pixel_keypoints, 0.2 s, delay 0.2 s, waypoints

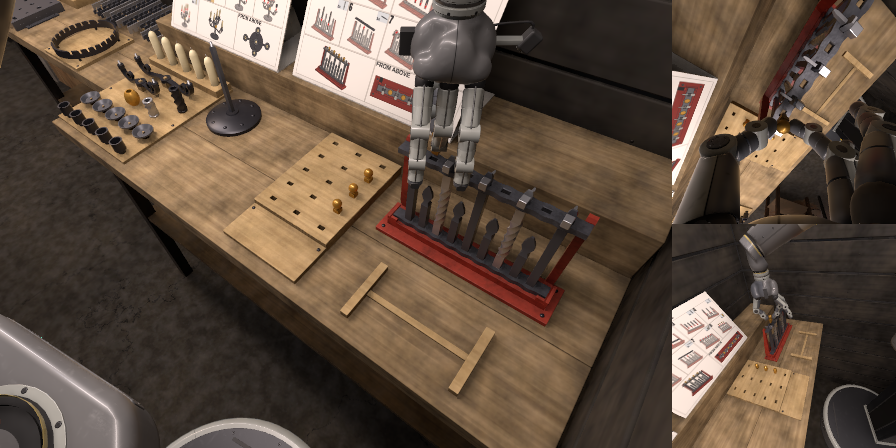R 152 -136 614, 6 64 76, -15 76 -63, 13, tips 0 -21 175, 30 94 176, 0 16 178, -30 95 176. Base. Camera 668, -6 -61 -79

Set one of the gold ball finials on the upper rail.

R611256512600363503600375517t500510496i500500500m500484494r500500500 B500500500
